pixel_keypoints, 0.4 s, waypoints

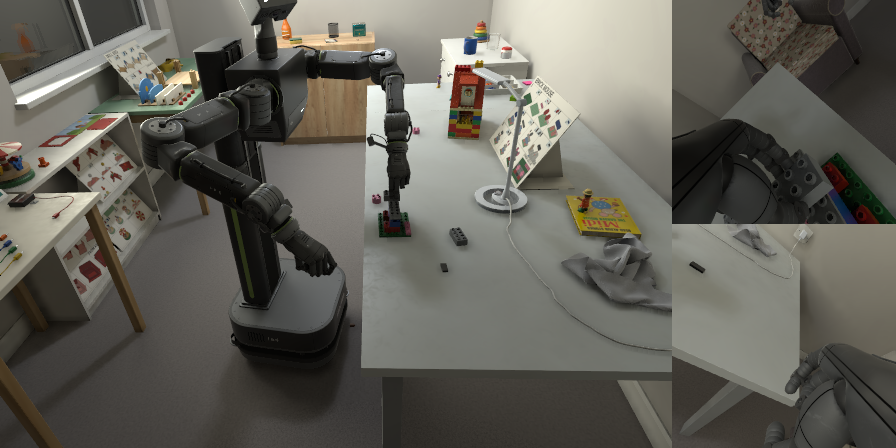R -45 113 1016, 7 84 54, 93 14 -35, 18, tips 14 18 90, 14 60 91, 5 36 62, -8 34 55, -18 33 50. L 171 -92 1343, 7 84 54, 5 -54 84, 26, tips 13 -19 104, 19 -58 105, 6 -58 105, -9 -36 47, -18 -35 43. Base. Camera 1527, -6 -83 -55

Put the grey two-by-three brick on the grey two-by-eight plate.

R474507501473571499486575501t500499500i500500500m500500500r500500499l500500500 L556406507556457502557464511t501483495i499508498m499509497r500500500l501501501 B500499500
